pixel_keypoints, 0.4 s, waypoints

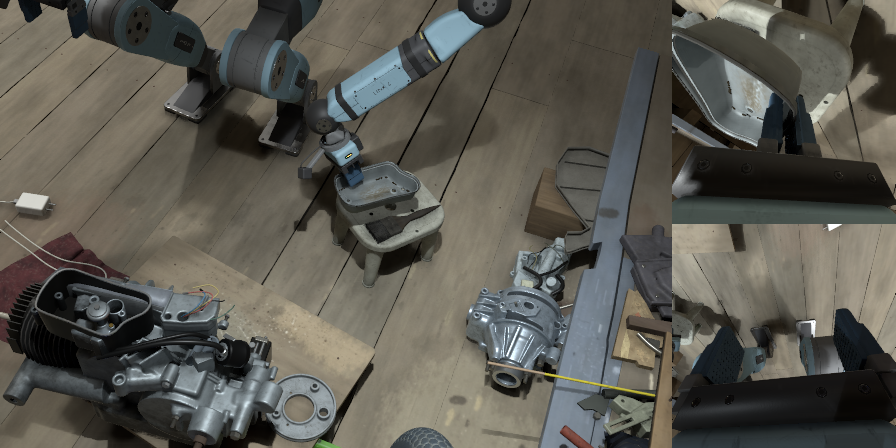R -526 -384 1364, -7 64 76, -92 -34 20, 94. L 39 -108 1653, 38 70 61, -44 -44 78, 7. Camera 1451, 7 -64 -76

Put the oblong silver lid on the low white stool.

R206123500 L501362520519417519524422523
